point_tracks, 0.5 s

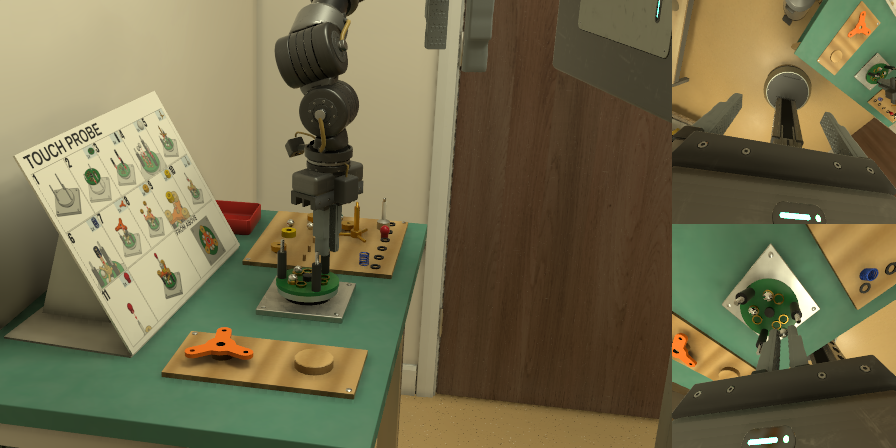R -14 31 1393, -2 94 34, 64 -25 73, 13. L 110 -166 871, -3 94 34, -18 -34 92, 110. Camera 592, 3 -94 -34
0: (327.4, 166.8, 1.352)
1: (318.9, 246.8, 1.381)
2: (332.9, 241.0, 1.405)
10: (462.8, -89.4, 0.830)
11: (433.5, 34.9, 0.931)
12: (475.5, 58.3, 0.812)

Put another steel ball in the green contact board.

0: (327.0, 192.7, 1.366)
1: (318.9, 271.2, 1.396)
2: (331.6, 265.6, 1.418)
10: (462.8, -89.3, 0.830)
11: (433.5, 35.0, 0.931)
12: (475.7, 58.4, 0.811)
